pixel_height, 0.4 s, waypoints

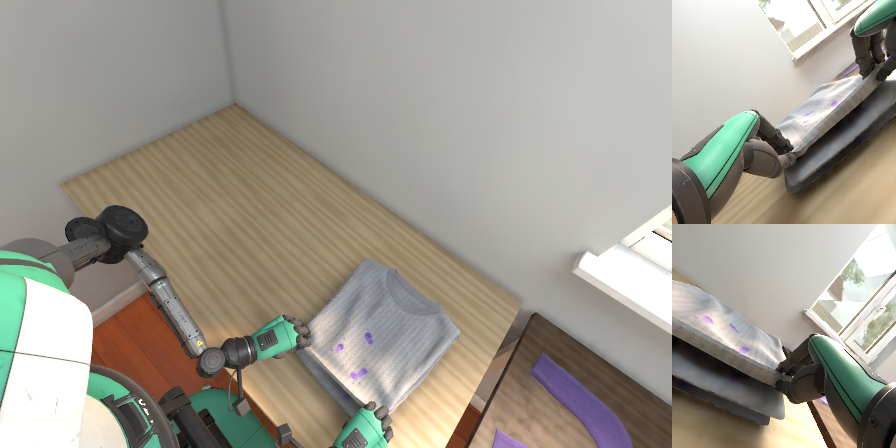R 170 814 117, 47 78 42, 57 -63 53, 3, tips 11 35 124, 21 52 126, 2 53 128, -12 48 122, -28 49 109. L 15 818 260, 55 79 27, -70 61 -36, 0, tips 17 -36 125, 22 -49 125, 5 -49 126, -13 -47 122, -28 -49 110. Base. Camera 887, 9 79 60, 99 -11 0

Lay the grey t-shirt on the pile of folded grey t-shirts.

R371411072501501500498t508533485i498478490m503486493r501495498l500500500 L303342067500502500500t502468485i497518492m500510494r500500500l500500500 B500500499
